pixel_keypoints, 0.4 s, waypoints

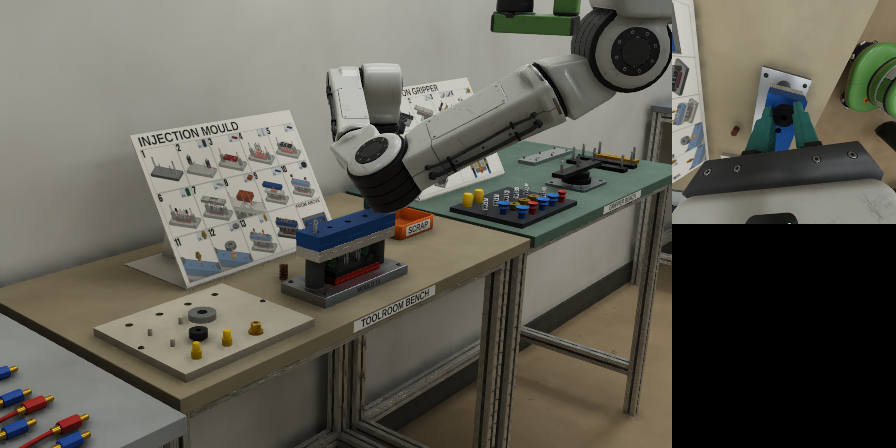R 80 -42 1588, -2 95 30, 96 9 -25, 27. Base. Camera 570, 2 -95 -30

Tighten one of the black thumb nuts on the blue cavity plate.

R542374500533463502548467498 B500500500
